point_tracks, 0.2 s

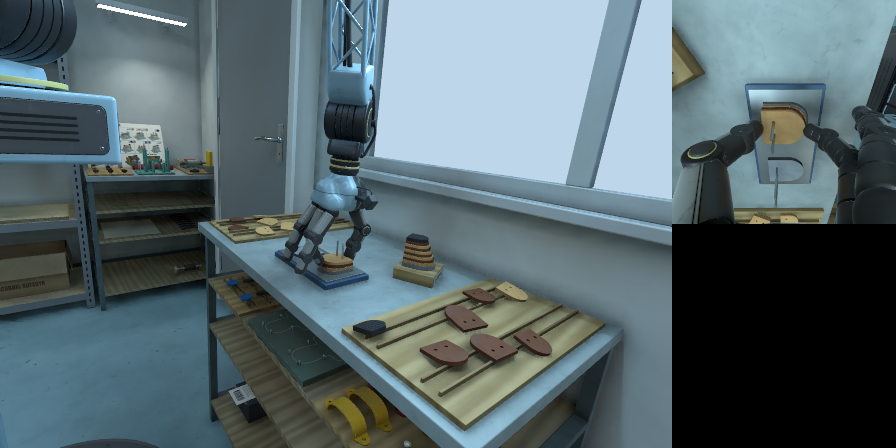R -3 63 759, -11 95 30, -84 8 -54, 53, tips 0 -40 176, 30 97 176, 0 37 178, -30 97 176. Base. Camera 307, 7 -96 -25
0: (339.8, 198.3, 0.724)
1: (347.6, 250.2, 0.779)
2: (319.1, 254.4, 0.739)
3: (0.000, -0.040, 0.176)
4: (0.030, 0.097, 0.176)
5: (0.000, 0.037, 0.178)
6: (-0.030, 0.097, 0.176)
base: (0.000, 0.000, 0.000)

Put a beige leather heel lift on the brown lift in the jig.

0: (339.8, 198.4, 0.724)
1: (345.0, 250.6, 0.776)
2: (322.0, 254.0, 0.743)
3: (0.000, -0.041, 0.176)
5: (0.000, 0.036, 0.178)
